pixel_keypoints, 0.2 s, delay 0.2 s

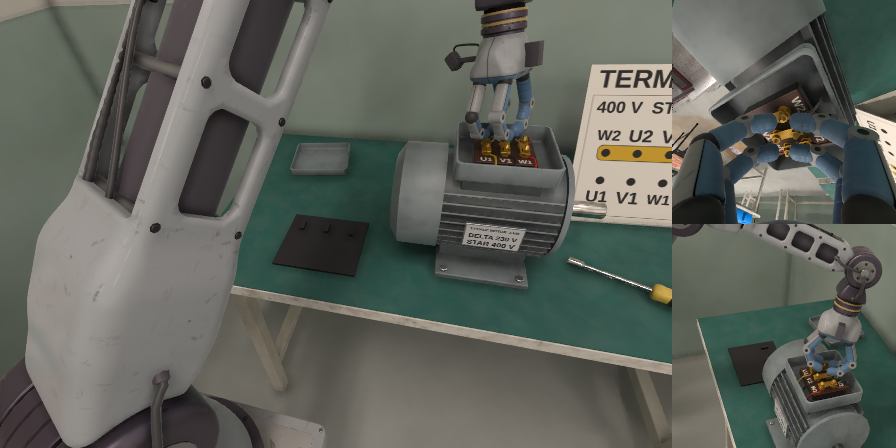R 260 -136 564, 15 90 41, 71 -39 58, 12, tips 19 -14 130, 18 14 131, -18 13 130, -18 -13 130. Base. Camera 535, -7 -73 -68

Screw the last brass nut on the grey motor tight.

R655251501665372506657361527t500500500i500500500m500500500r500500500 B500500500
